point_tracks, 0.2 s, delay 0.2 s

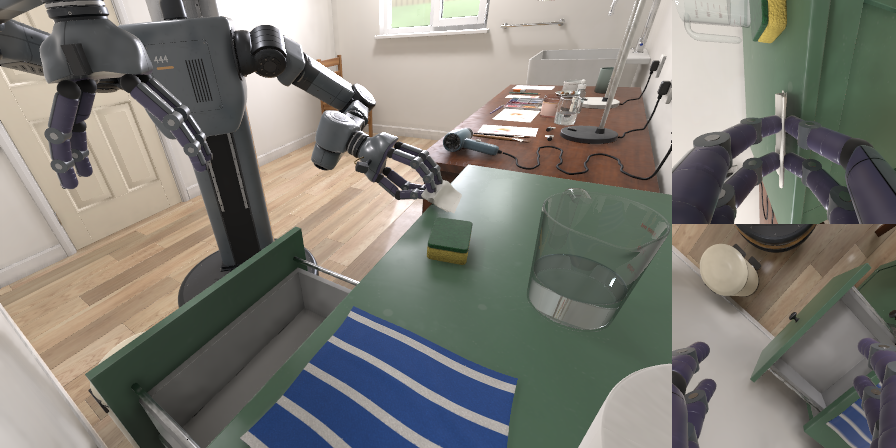R -283 -87 482, 8 85 52, 98 -15 10, 151, tips 22 -87 176, 22 87 176, -22 87 176, -22 -87 176. L 210 -84 752, 81 54 -23, -27 69 67, 0, tips 22 8 176, 22 -11 177, -22 -11 177, -22 8 177. Camera 1160, -8 -85 -52
0: (102.4, 72.3, 0.420)
1: (75.7, 170.6, 0.474)
2: (199.5, 154.9, 0.491)
3: (0.022, -0.087, 0.176)
4: (0.022, 0.087, 0.176)
5: (-0.022, 0.087, 0.176)
6: (-0.022, -0.087, 0.176)
10: (383.5, 159.0, 0.780)
11: (426.2, 189.0, 0.759)
12: (430.3, 182.2, 0.746)
13: (0.022, 0.008, 0.176)
14: (0.022, -0.011, 0.177)
15: (-0.022, -0.011, 0.177)
16: (-0.022, 0.008, 0.177)

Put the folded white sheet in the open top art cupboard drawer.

0: (102.4, 72.4, 0.420)
1: (75.7, 170.7, 0.474)
2: (199.5, 155.0, 0.491)
10: (370.8, 144.6, 0.776)
11: (412.7, 175.0, 0.753)
12: (416.5, 168.0, 0.739)
13: (0.022, -0.020, 0.159)
14: (0.022, 0.032, 0.150)
15: (-0.022, 0.033, 0.149)
16: (-0.022, -0.034, 0.149)
